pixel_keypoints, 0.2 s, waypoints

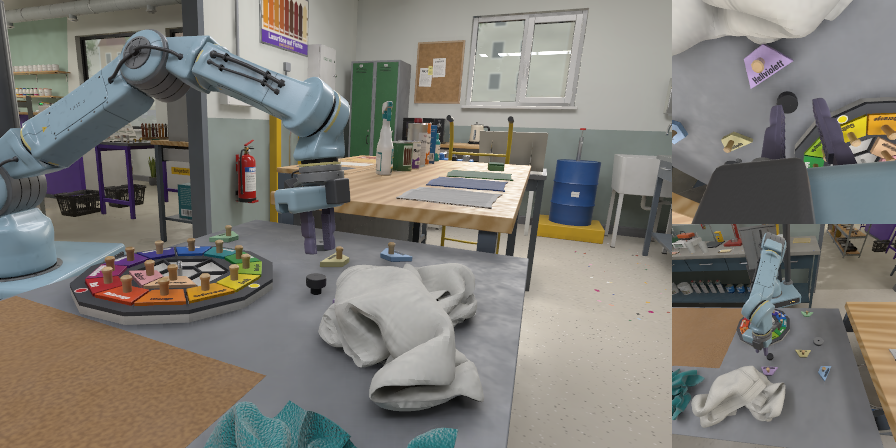R -14 27 657, 8 99 12, -68 14 -72, 28. Base. Camera 268, 3 -97 -23

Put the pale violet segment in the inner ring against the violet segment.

R503418504519531499500538504 B500500500
